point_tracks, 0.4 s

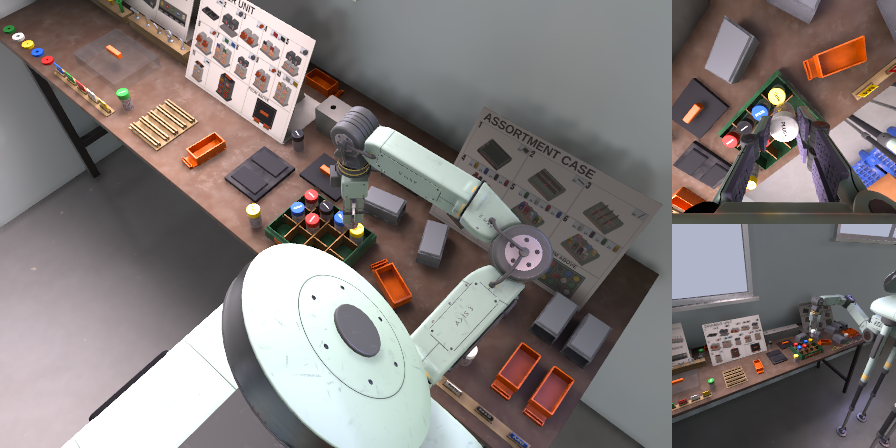R 35 -33 1197, 0 56 83, 7 83 -56, 32. Base. Camera 1143, 0 -56 -83
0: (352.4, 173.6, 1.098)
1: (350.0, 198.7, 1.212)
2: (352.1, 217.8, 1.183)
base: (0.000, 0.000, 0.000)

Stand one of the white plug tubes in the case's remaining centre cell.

0: (325.8, 179.4, 1.126)
1: (325.9, 204.1, 1.238)
2: (327.1, 220.9, 1.213)
